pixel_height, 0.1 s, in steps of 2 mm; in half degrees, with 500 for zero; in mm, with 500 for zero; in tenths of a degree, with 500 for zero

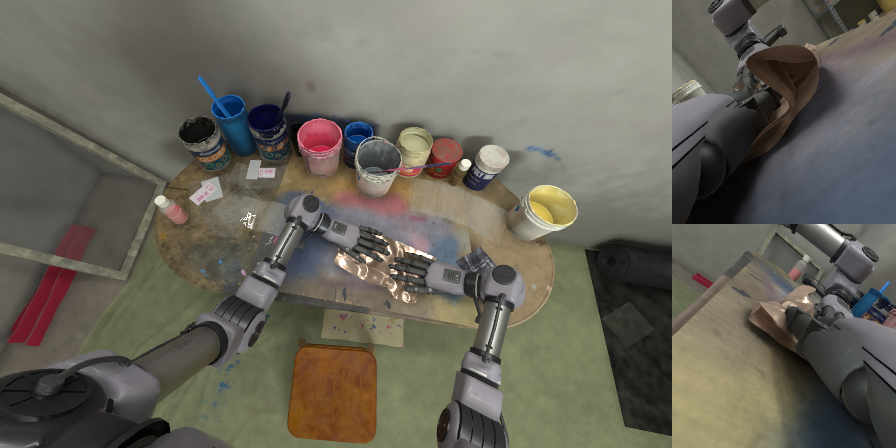R 237 782 171, -34 93 12, -88 -36 31, 28, tips 53 105 74, 30 143 98, 5 153 102, -20 145 98, -44 122 85. L 59 794 274, 39 91 -14, -86 41 31, 29, tips 54 -104 75, 30 -143 97, 5 -154 102, -20 -145 97, -44 -122 85. Base. Camera 1248, 0 91 43, 100 0 0

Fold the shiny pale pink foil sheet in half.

R415290232501498499501t505498500i500502497m500500501r500500500l500500500 L353253224501498505485t503501500i499505505m500511511r500500500l500501501 B500500500
